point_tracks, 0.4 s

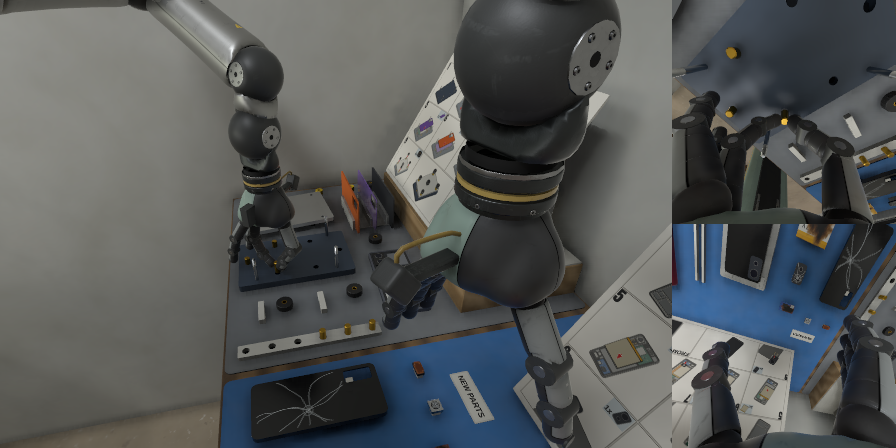R 112 107 331, 5 85 53, -57 -41 71, 126, tips 0 -75 145, 23 74 147, 0 74 147, -23 74 147. L -107 64 708, 5 85 53, 87 23 -44, 4, tips 0 13 144, 23 -78 145, 0 -10 146, -23 -78 145. Base. Camera 464, -5 -85 -53
0: (494.3, 231.0, 0.268)
1: (555.5, 419.8, 0.279)
2: (409.1, 303.7, 0.383)
3: (0.000, -0.075, 0.145)
4: (0.023, 0.074, 0.147)
5: (0.000, 0.074, 0.147)
6: (-0.023, 0.074, 0.147)
10: (264.9, 199.7, 0.645)
11: (279.8, 261.2, 0.702)
12: (268.8, 257.6, 0.713)
13: (0.000, 0.013, 0.144)
14: (0.023, -0.078, 0.145)
15: (0.000, -0.010, 0.146)
16: (-0.023, -0.078, 0.145)
base: (0.000, 0.000, 0.000)

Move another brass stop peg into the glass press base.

0: (494.7, 231.1, 0.268)
1: (555.7, 419.9, 0.279)
2: (409.3, 303.7, 0.383)
10: (265.1, 201.9, 0.647)
11: (279.0, 262.7, 0.706)
12: (269.9, 259.7, 0.715)
13: (0.000, 0.003, 0.140)
15: (0.000, 0.007, 0.138)
